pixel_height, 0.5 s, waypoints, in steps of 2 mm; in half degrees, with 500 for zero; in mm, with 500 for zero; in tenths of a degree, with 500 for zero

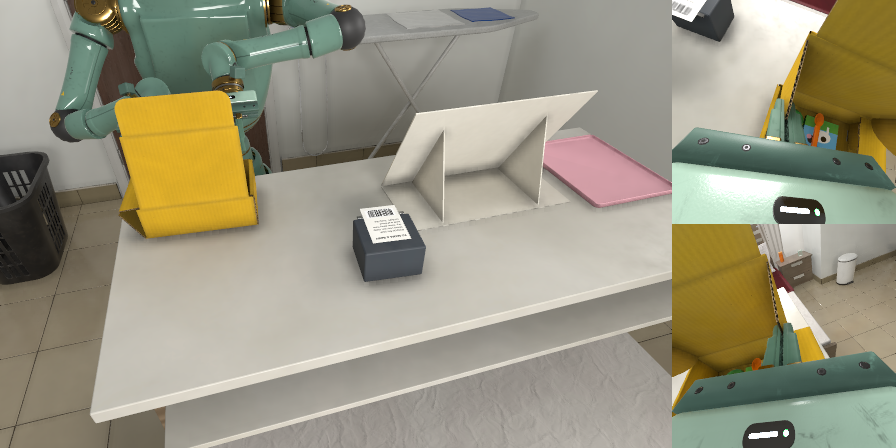R -422 465 817, 9 27 -96, -100 4 -8, 2. L -213 457 850, 20 68 -70, -95 -2 -30, 2. Base. Camera 1400, 0 62 79, 100 1 0

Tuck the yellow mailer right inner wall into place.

R134156477529500505498 L237144481528500508498
